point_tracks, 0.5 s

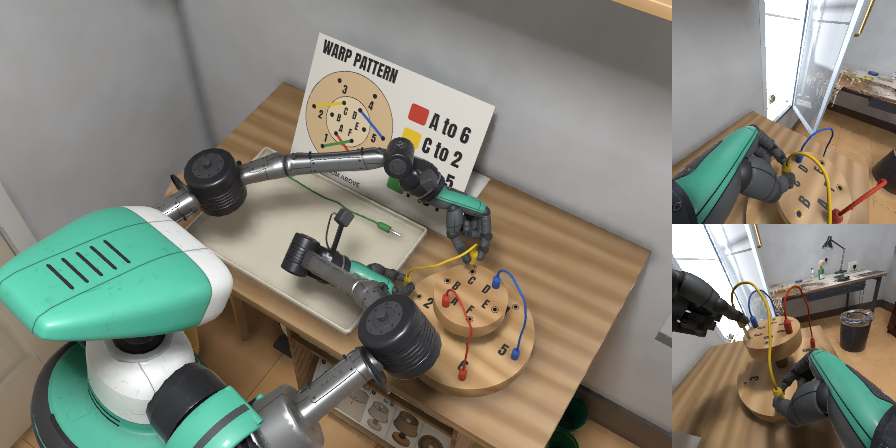R 130 110 1467, 63 1 78, 60 63 -49, 1, tips 16 36 124, 16 58 125, 7 45 63, -10 43 56, -22 42 51. L 244 55 1383, 16 96 24, -97 20 -13, 2, tips 16 -35 124, 16 -59 125, 6 -45 62, -10 -43 56, -22 -42 51. Base. Camera 1356, -5 -59 -80
0: (365.8, 284.5, 1.374)
1: (400.2, 277.3, 1.472)
2: (407.4, 284.6, 1.462)
3: (0.016, 0.036, 0.124)
4: (0.016, 0.058, 0.125)
5: (0.007, 0.045, 0.063)
6: (-0.010, 0.043, 0.056)
7: (-0.022, 0.042, 0.051)
10: (464.0, 188.7, 1.353)
11: (466.3, 255.0, 1.381)
12: (477.8, 252.6, 1.384)
13: (0.016, -0.035, 0.124)
14: (0.016, -0.059, 0.125)
15: (0.006, -0.045, 0.062)
16: (-0.010, -0.043, 0.056)
17: (-0.022, -0.042, 0.051)
base: (0.000, 0.000, 0.000)

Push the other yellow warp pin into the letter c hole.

0: (365.8, 284.5, 1.374)
1: (400.3, 277.5, 1.472)
2: (407.2, 284.5, 1.463)
3: (0.019, 0.061, 0.113)
4: (0.021, 0.032, 0.113)
5: (0.006, 0.045, 0.063)
10: (464.9, 190.3, 1.354)
11: (467.6, 256.5, 1.382)
12: (478.2, 254.2, 1.385)
13: (0.016, -0.050, 0.119)
14: (0.018, -0.042, 0.119)
17: (-0.021, -0.042, 0.051)
